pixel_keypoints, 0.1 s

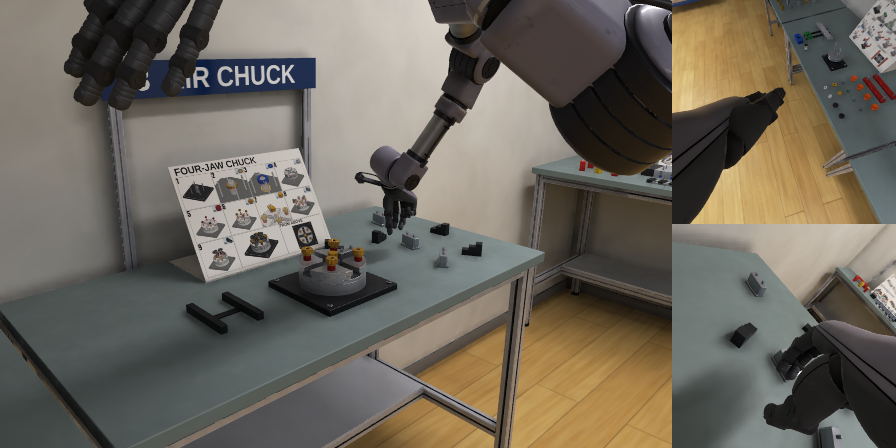R 159 8 1576, -2 96 29, 44 -25 86, 40, tips 15 19 124, 23 74 125, 5 74 125, -11 40 66, -27 38 59. L -108 -137 460, -6 68 73, 64 -54 55, 29, tips 55 -104 74, 30 -143 97, 5 -154 102, -20 -144 98, -44 -120 88. Base. Camera 1410, 1 -95 -30

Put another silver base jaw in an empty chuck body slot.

R567438523558504525572497521t500500500i500500500m500500500r500500499l500500499 L346083500387230498344261503t500500500i500500501m500500500r500500500l500498497
